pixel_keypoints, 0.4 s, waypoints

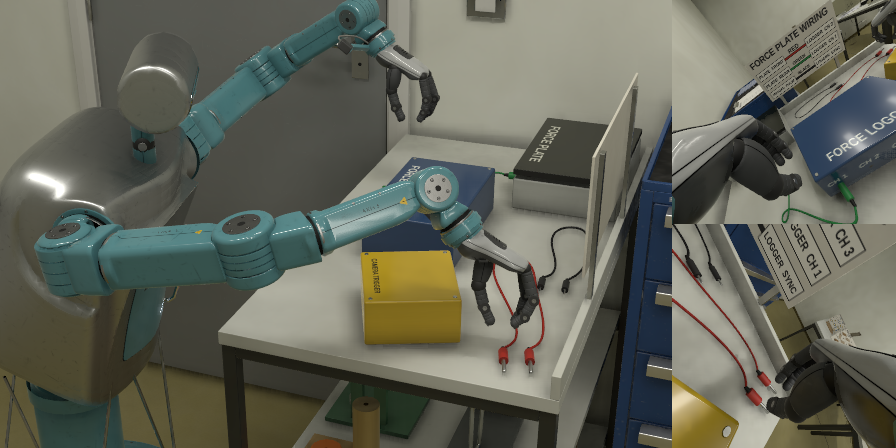R 250 139 1678, 2 98 19, 99 0 -12, 22, tips 15 28 124, 21 66 126, 4 65 125. L 146 -213 2181, 6 96 29, -95 -4 32, 24, tips 15 -27 124, 21 -66 125, 4 -66 125. Base. Camera 929, -2 -90 -43

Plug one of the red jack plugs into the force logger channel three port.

R670569515651681515676685516t500500500i500500499m500500500 L571244500561336500585336500t500500500i500499500m500499500
